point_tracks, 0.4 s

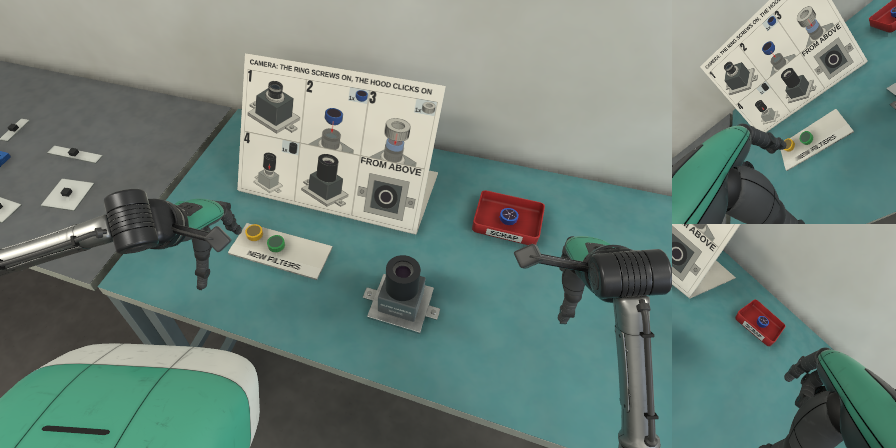R 345 98 769, 6 64 77, 28 -75 60, 53, tips 15 0 124, 15 93 126, 7 43 74, -10 40 66, -21 39 60. L -190 46 822, 6 64 77, -29 75 -60, 96, tips 15 12 123, 24 -102 126, 6 -106 125, -10 -40 66, -22 -39 59. Camera 1636, -6 -64 -77
0: (589.5, 239.1, 0.677)
1: (563.4, 308.8, 0.747)
2: (564.1, 268.7, 0.791)
3: (0.015, 0.000, 0.124)
4: (0.015, 0.093, 0.126)
5: (0.007, 0.043, 0.074)
6: (-0.010, 0.040, 0.066)
7: (-0.021, 0.039, 0.060)
10: (197.4, 201.8, 0.730)
11: (201.1, 281.0, 0.787)
12: (232.1, 224.7, 0.857)
13: (0.015, 0.012, 0.123)
14: (0.024, -0.102, 0.126)
15: (0.006, -0.106, 0.125)
16: (-0.010, -0.040, 0.066)
17: (-0.022, -0.039, 0.059)

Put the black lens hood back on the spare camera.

0: (589.2, 239.0, 0.678)
1: (563.3, 308.8, 0.748)
2: (564.0, 268.6, 0.792)
4: (0.015, 0.094, 0.126)
10: (189.6, 202.0, 0.732)
11: (194.5, 281.5, 0.788)
12: (224.6, 225.3, 0.859)
13: (0.015, 0.013, 0.123)
14: (0.024, -0.106, 0.124)
15: (0.006, -0.107, 0.125)
16: (-0.010, -0.041, 0.066)
17: (-0.021, -0.039, 0.059)
